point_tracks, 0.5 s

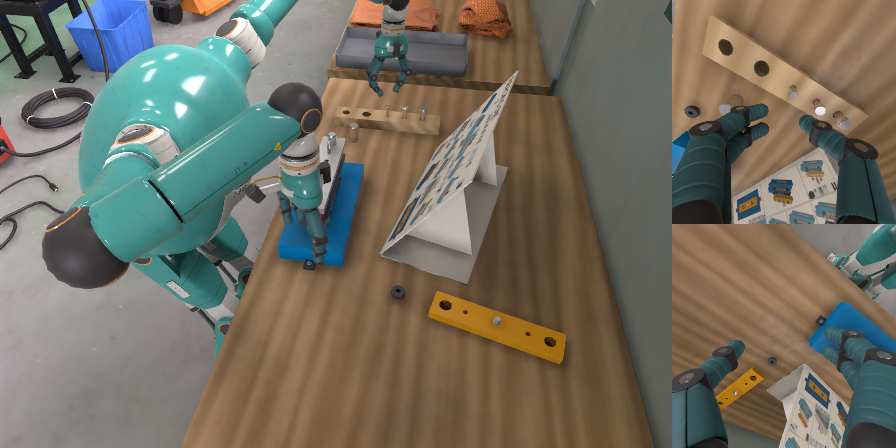R -50 17 786, 1 71 71, -43 -63 64, 86, tips 0 -52 145, 12 51 147, -12 51 147. L 140 -369 1289, -2 77 64, 96 -17 23, 32, tips 0 25 145, 12 -25 146, -12 -24 146. Base. Camera 784, -1 -70 -71
0: (299.9, 177.4, 0.701)
1: (318.0, 255.1, 0.752)
2: (292.7, 213.6, 0.819)
3: (0.000, -0.052, 0.145)
4: (0.012, 0.051, 0.147)
5: (-0.012, 0.051, 0.147)
10: (390.6, 42.3, 1.212)
11: (395.6, 86.0, 1.295)
12: (377.5, 88.1, 1.283)
13: (0.000, 0.025, 0.145)
14: (0.012, -0.025, 0.146)
15: (-0.012, -0.024, 0.146)
base: (0.000, 0.000, 0.000)

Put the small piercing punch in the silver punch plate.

0: (299.9, 177.4, 0.701)
1: (318.0, 255.2, 0.752)
2: (292.7, 213.4, 0.820)
10: (392.7, 46.4, 1.235)
11: (398.7, 88.8, 1.319)
12: (379.4, 91.5, 1.305)
13: (0.000, 0.028, 0.146)
14: (0.012, -0.027, 0.146)
15: (-0.012, -0.026, 0.147)
